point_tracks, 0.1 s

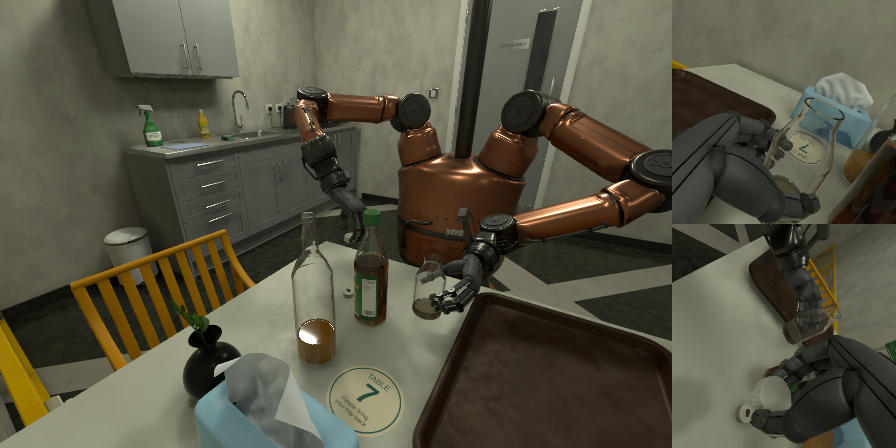R 41 28 709, -1 96 29, 70 21 -68, 31, tips 13 15 104, 18 58 105, 4 59 105, -11 53 102. L 176 121 563, -93 36 10, -6 -39 92, 48, tips 11 -9 104, 18 -69 105, 3 -70 105, -11 -69 102. Camera 426, -3 -92 -39
0: (354.0, 183.9, 0.674)
1: (344.8, 232.2, 0.726)
2: (360.8, 237.4, 0.692)
3: (0.013, 0.015, 0.104)
4: (0.018, 0.058, 0.105)
5: (0.004, 0.059, 0.105)
6: (-0.011, 0.053, 0.102)
10: (492.2, 265.3, 0.552)
11: (423.4, 277.6, 0.594)
12: (435.9, 298.9, 0.532)
13: (0.011, -0.009, 0.104)
14: (0.018, -0.069, 0.105)
15: (0.003, -0.070, 0.105)
16: (-0.011, -0.069, 0.102)

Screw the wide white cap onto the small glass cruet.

0: (374.5, 173.3, 0.657)
1: (365.6, 225.2, 0.697)
2: (379.0, 227.8, 0.676)
3: (0.014, 0.025, 0.102)
4: (0.017, 0.051, 0.103)
5: (0.004, 0.057, 0.104)
10: (480.8, 259.6, 0.595)
11: (418.4, 272.6, 0.633)
12: (426.2, 287.4, 0.585)
13: (0.013, -0.024, 0.102)
14: (0.018, -0.061, 0.104)
15: (0.003, -0.066, 0.105)
16: (-0.010, -0.066, 0.102)
